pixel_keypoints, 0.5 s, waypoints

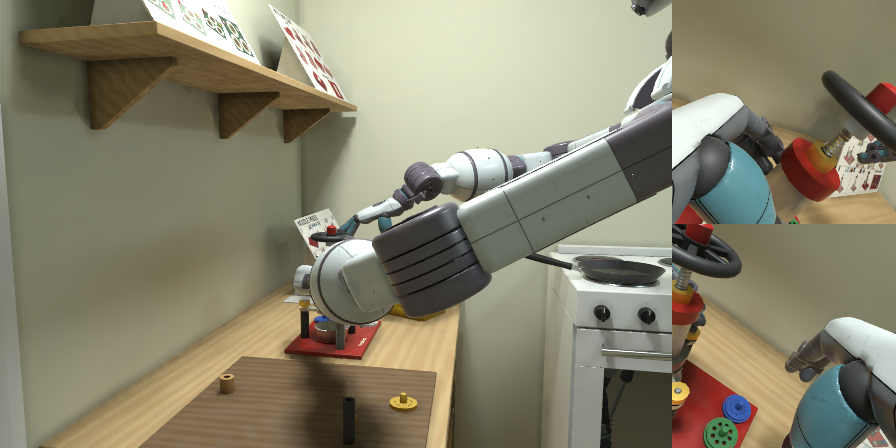R 79 84 1500, -17 98 14, -97 -19 13, 119, tips 21 -14 152, 30 130 154, 6 130 154. L -12 146 1342, 42 23 88, 90 6 -44, 68, tips 21 -14 153, 30 -102 155, 6 -103 154. Base. Camera 457, -1 -99 -12

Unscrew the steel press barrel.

R536480500t500500500i500500500m500500500 L451572531502592490483584511t500500500i500500500m500500500 B500500500
